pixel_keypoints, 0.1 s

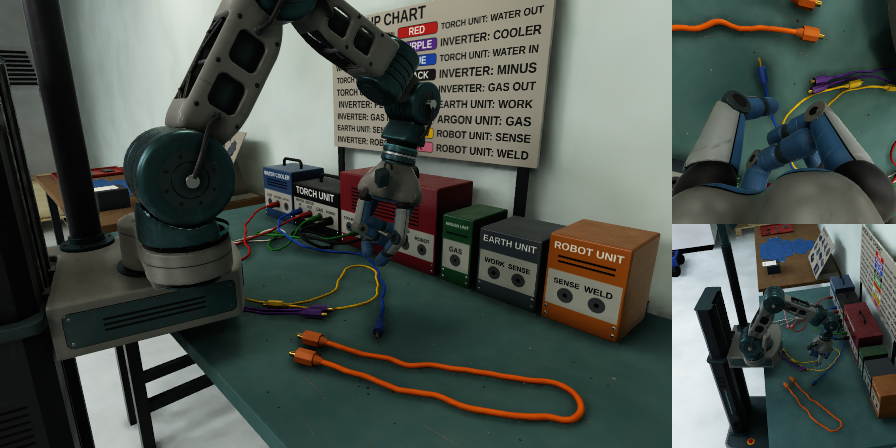R 69 50 762, -22 96 17, -44 -25 86, 26, tips 0 -22 158, -13 0 128, 0 22 157, 23 0 97. Base. Camera 391, -2 -96 -28

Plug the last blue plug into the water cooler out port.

R555454515548558497528547496t500499500i499500499m500500500r501500502 B500500500
